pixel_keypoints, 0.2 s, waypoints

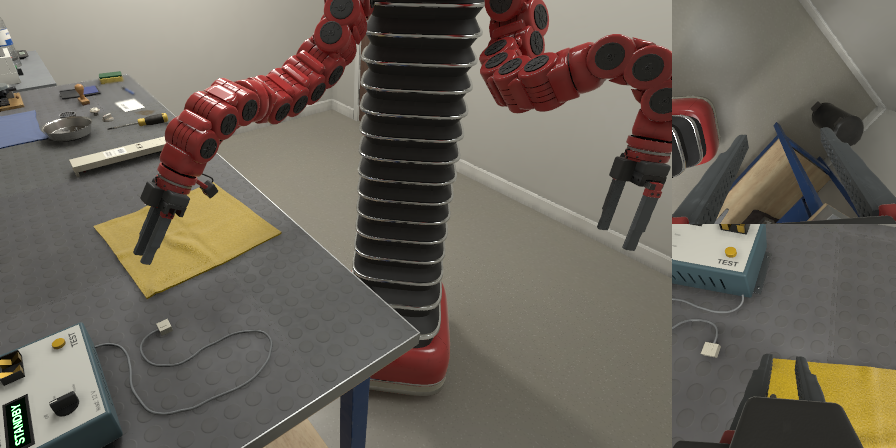R -360 55 800, -44 88 15, -67 -43 61, 24. L 509 16 773, -10 92 38, -8 37 -92, 80. Camera 1496, 0 -81 -58

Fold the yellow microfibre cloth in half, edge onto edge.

R335478515 L802416500
